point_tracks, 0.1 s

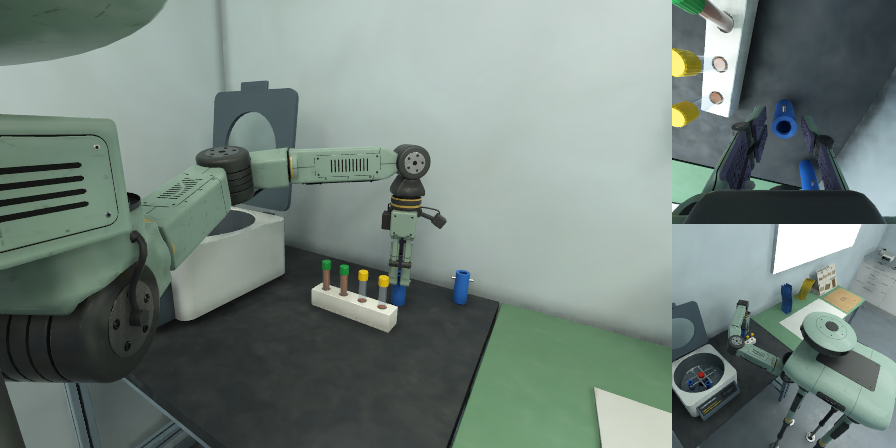R 144 108 747, -2 96 28, 26 -26 93, 45. Base. Camera 385, 2 -96 -27
0: (403.4, 219.5, 0.714)
1: (397.9, 276.7, 0.717)
2: (400.2, 265.4, 0.777)
base: (0.000, 0.000, 0.000)

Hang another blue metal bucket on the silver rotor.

0: (403.0, 219.3, 0.715)
1: (398.2, 272.8, 0.736)
2: (399.1, 268.5, 0.759)
